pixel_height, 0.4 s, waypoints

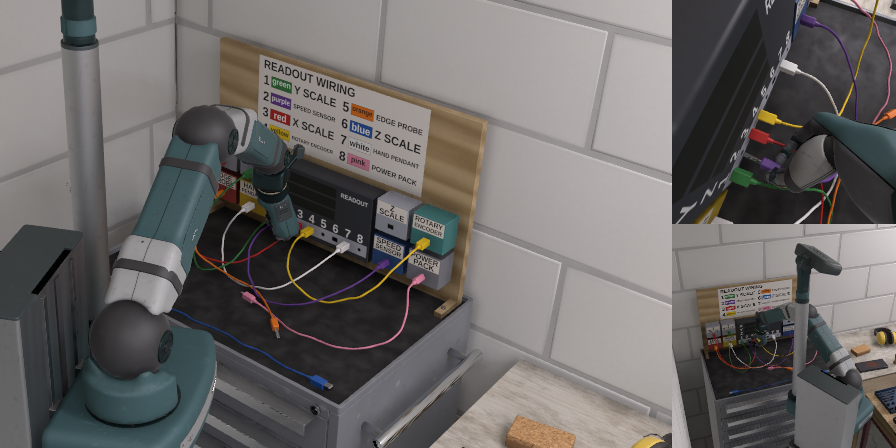R -62 1042 1869, -28 66 70, 50 72 -48, 2, tips 17 28 125, 18 49 120, 5 40 64. Base. Camera 1118, 3 48 88, 100 -6 0

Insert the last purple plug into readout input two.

R274228075500501500498t502520494i502488494m500500501 B500500500
